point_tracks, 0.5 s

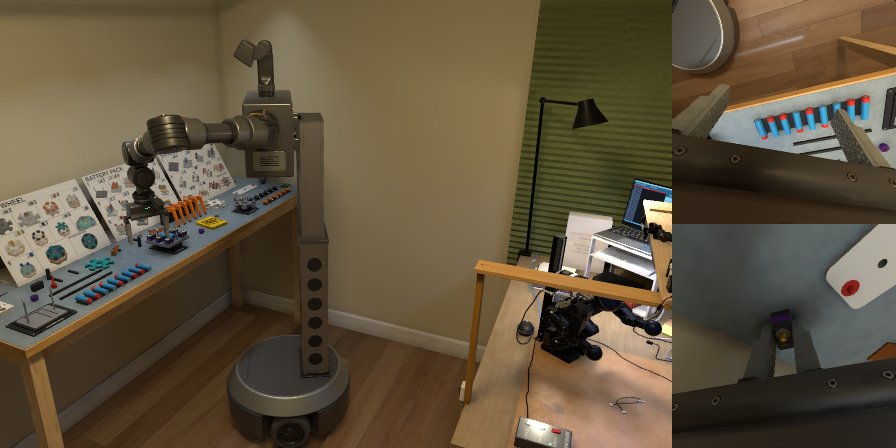R -413 -249 3060, -15 80 58, -87 17 -46, 19. L -625 41 1815, 0 93 36, -79 22 -57, 110. Base. Camera 900, 0 -93 -36
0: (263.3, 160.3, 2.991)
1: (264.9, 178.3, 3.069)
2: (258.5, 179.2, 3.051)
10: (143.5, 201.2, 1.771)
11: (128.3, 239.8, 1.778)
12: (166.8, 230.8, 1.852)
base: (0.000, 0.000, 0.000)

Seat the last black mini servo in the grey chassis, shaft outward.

0: (262.8, 150.7, 2.970)
1: (262.7, 169.3, 3.044)
2: (259.4, 169.8, 3.035)
10: (143.4, 201.2, 1.771)
11: (128.3, 239.8, 1.778)
12: (166.8, 230.8, 1.852)
